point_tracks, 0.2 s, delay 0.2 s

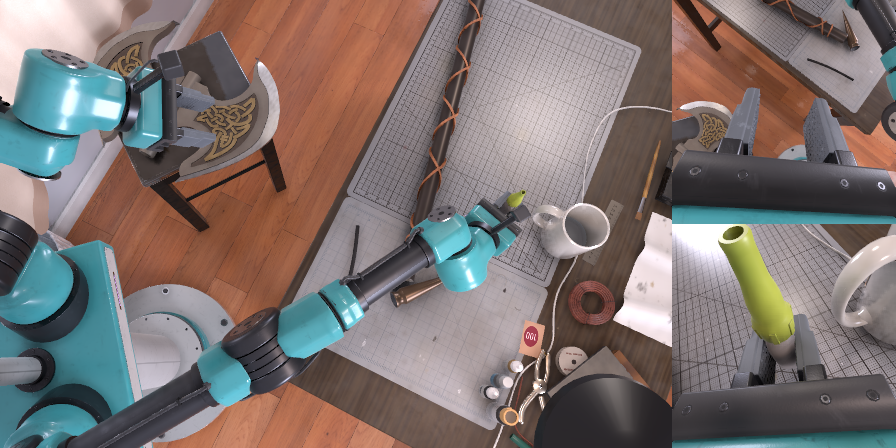R 342 -37 1057, 63 -57 52, 73 66 -16, 20. L -192 -146 758, 73 7 68, 7 98 -18, 44. Camera 1081, 0 -24 -97
0: (477.5, 240.2, 0.995)
1: (499.3, 197.9, 1.061)
2: (515.2, 211.2, 1.054)
10: (115.4, 101.5, 0.676)
11: (201.0, 141.6, 0.752)
12: (199.8, 99.3, 0.763)

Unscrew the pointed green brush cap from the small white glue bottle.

0: (468.1, 262.2, 0.943)
1: (477.3, 210.8, 1.011)
2: (487.3, 214.8, 1.009)
10: (180.9, 110.5, 0.689)
11: (248.1, 154.3, 0.779)
12: (235.6, 120.1, 0.802)
